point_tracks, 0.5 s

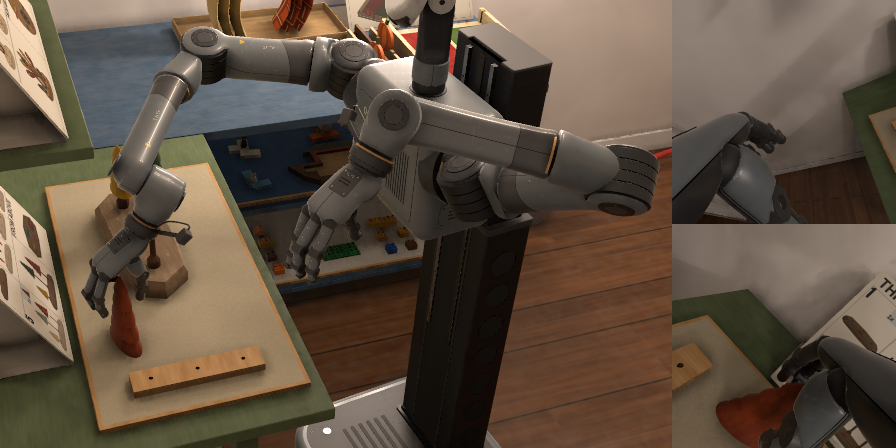R -392 139 1777, -5 81 58, -83 30 -48, 56, tips 17 9 124, 27 83 125, 6 81 125, -13 40 67. L -14 36 1433, -5 81 59, 72 -38 58, 96, tips 17 13 122, 29 -106 123, 6 -107 125, -18 -107 121. Camera 1297, 5 -80 -59
0: (113.6, 247.1, 1.707)
1: (138.7, 292.7, 1.795)
2: (99.5, 306.8, 1.759)
3: (0.017, 0.009, 0.124)
4: (0.027, 0.083, 0.125)
5: (0.006, 0.081, 0.125)
6: (-0.013, 0.040, 0.067)
10: (329.2, 179.5, 1.362)
11: (353.5, 232.4, 1.466)
12: (295.8, 263.5, 1.399)
13: (0.017, 0.013, 0.122)
14: (0.029, -0.106, 0.123)
15: (0.006, -0.107, 0.125)
16: (-0.018, -0.107, 0.121)

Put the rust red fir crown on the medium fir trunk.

0: (114.3, 249.0, 1.709)
1: (129.7, 297.9, 1.789)
2: (109.7, 305.1, 1.770)
3: (0.017, 0.027, 0.124)
4: (0.025, 0.060, 0.125)
5: (0.006, 0.061, 0.125)
10: (329.6, 179.5, 1.362)
11: (353.8, 232.4, 1.466)
12: (296.1, 263.5, 1.399)
